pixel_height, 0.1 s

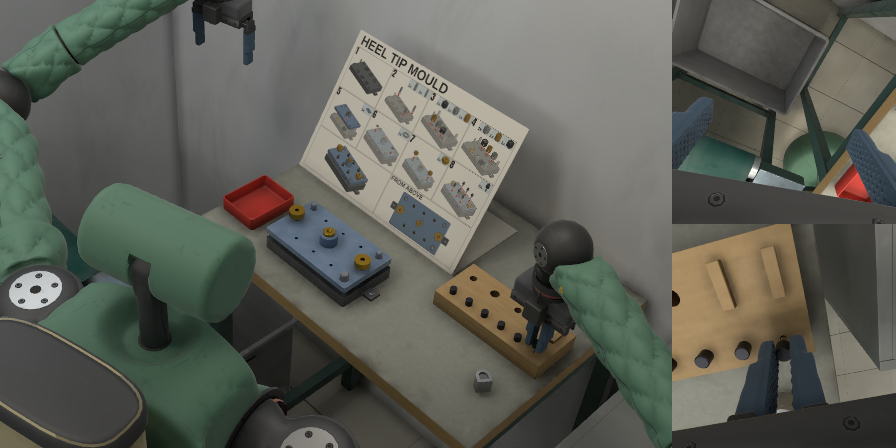R 402 1221 1111, 0 100 0, 68 0 -73, 12. L -162 1093 1755, 0 100 0, 84 0 -54, 110. Camera 1283, 4 66 75, 100 -6 0

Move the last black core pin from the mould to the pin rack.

R535342057500500500488 L223047190
